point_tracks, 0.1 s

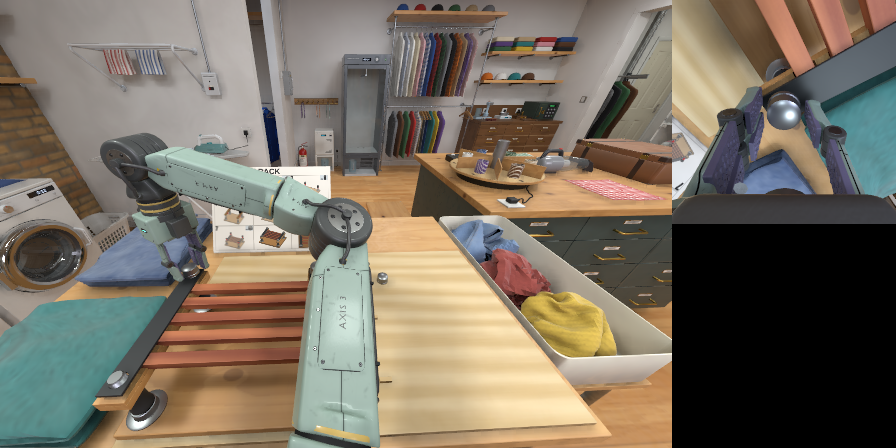R -335 95 508, -1 85 53, -47 46 -75, 40. Base. Camera 510, 0 -85 -52
0: (166.9, 219.6, 0.445)
1: (199.7, 257.4, 0.530)
2: (174.0, 273.5, 0.485)
base: (0.000, 0.000, 0.000)

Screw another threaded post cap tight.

0: (166.6, 219.4, 0.444)
1: (194.5, 256.0, 0.533)
2: (179.3, 274.4, 0.482)
